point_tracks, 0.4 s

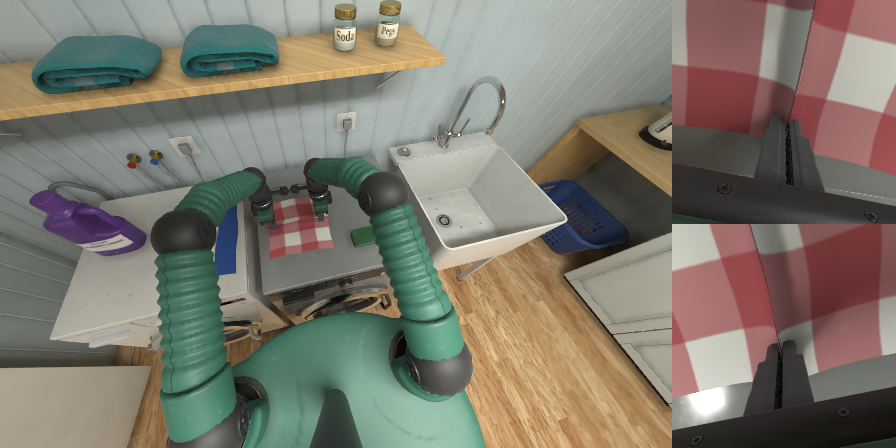R -61 -26 901, 0 53 85, -21 -83 52, 2. L -245 7 879, 0 53 85, 21 83 -51, 2. Base. Head -14 58. Camera 1624, 0 -53 -85
0: (317.8, 197.9, 0.799)
1: (320.2, 218.8, 0.895)
2: (319.2, 214.2, 0.907)
10: (264.4, 206.8, 0.777)
11: (272.7, 227.2, 0.874)
12: (272.4, 222.4, 0.885)
base: (0.000, 0.000, 0.000)
head: (-0.247, 1.012)

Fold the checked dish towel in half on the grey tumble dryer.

0: (316.9, 187.0, 0.745)
1: (319.5, 210.2, 0.842)
2: (318.5, 206.0, 0.852)
10: (259.4, 197.3, 0.722)
11: (269.0, 219.7, 0.819)
12: (268.6, 215.2, 0.829)
